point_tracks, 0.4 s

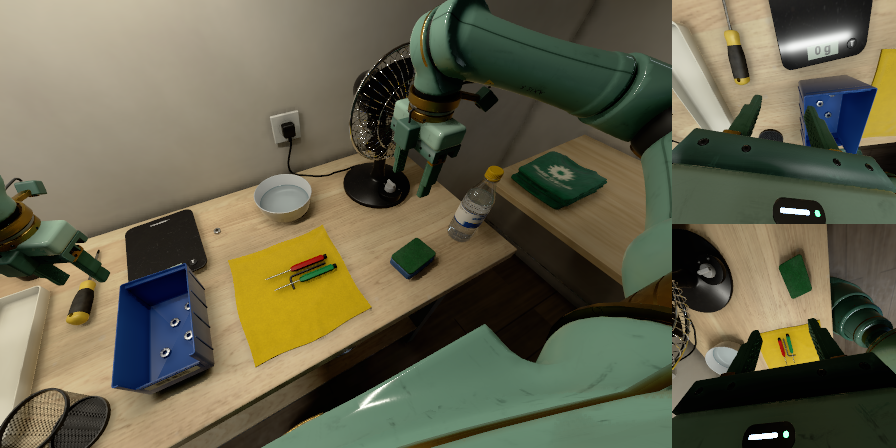R 136 -85 469, 0 64 77, 42 70 -58, 65. L -448 91 452, 1 64 77, 100 -6 5, 60. Base. Head -25 50. Camera 555, 0 -64 -77
0: (428.5, 112.0, 0.377)
1: (396.9, 163.1, 0.493)
2: (424.7, 190.8, 0.444)
10: (13.1, 232.7, 0.360)
11: (102.7, 273.2, 0.454)
12: (55.1, 276.5, 0.450)
base: (0.000, 0.000, 0.000)
head: (-0.437, 0.871)

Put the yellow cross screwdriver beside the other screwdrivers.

0: (428.5, 112.0, 0.377)
1: (397.0, 163.1, 0.494)
2: (424.8, 190.8, 0.444)
10: (-3.1, 251.2, 0.389)
11: (85.8, 282.1, 0.488)
12: (36.9, 292.7, 0.475)
